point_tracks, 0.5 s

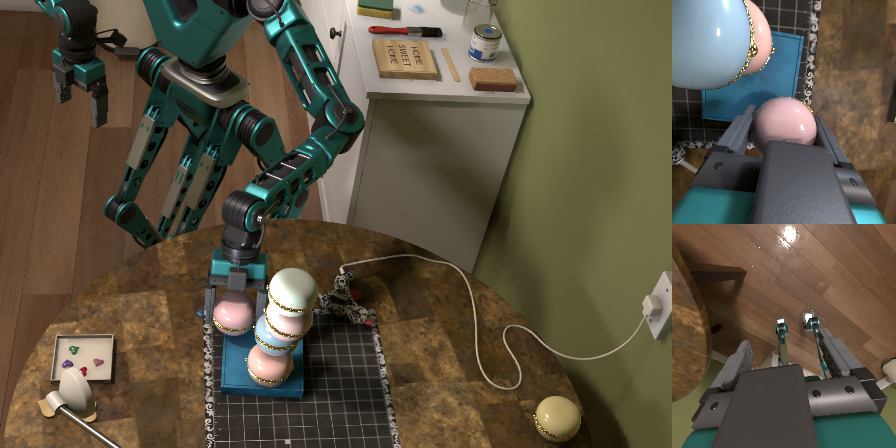R -503 -230 1871, -13 72 68, -78 -50 38, 94. L -183 168 1697, -12 91 40, -99 -10 -9, 78. Camera 1368, 13 -72 -68
0: (77.5, 55.9, 1.789)
1: (100.8, 120.0, 1.849)
2: (61.9, 93.8, 1.893)
10: (238.9, 256.7, 1.649)
11: (205.9, 314.0, 1.693)
12: (260.5, 318.8, 1.702)

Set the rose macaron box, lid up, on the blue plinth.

0: (77.5, 55.9, 1.789)
1: (100.8, 120.0, 1.849)
2: (61.9, 93.9, 1.893)
10: (245.0, 271.6, 1.648)
11: (218.8, 331.5, 1.689)
12: (265.7, 331.0, 1.703)
